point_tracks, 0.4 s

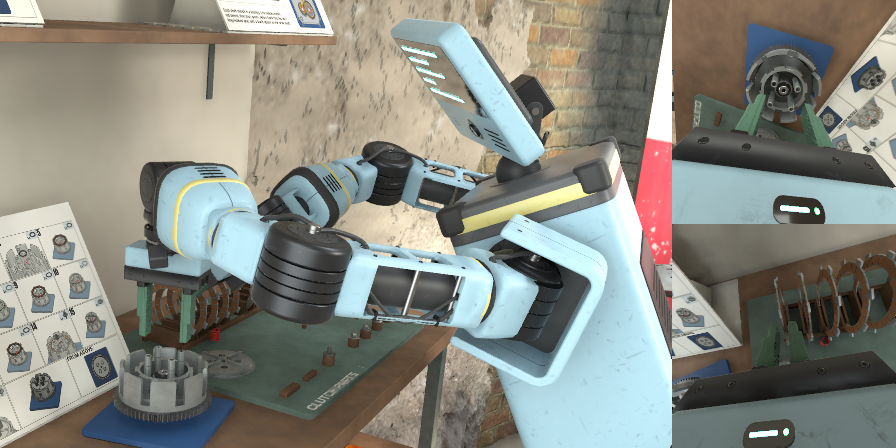R -244 116 1489, -70 56 44, 42 -18 89, 14. L -243 150 1243, -9 97 24, -97 -13 19, 50. Base. Camera 602, 9 -97 -24
0: (237.4, 252.5, 1.436)
1: (186.1, 293.4, 1.474)
2: (197.3, 288.5, 1.504)
10: (167.9, 247.5, 1.215)
11: (141.4, 324.6, 1.250)
12: (187.6, 332.4, 1.236)
base: (0.000, 0.000, 0.000)

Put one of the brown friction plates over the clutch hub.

0: (231.8, 257.4, 1.443)
1: (180.9, 298.0, 1.481)
2: (192.1, 293.0, 1.511)
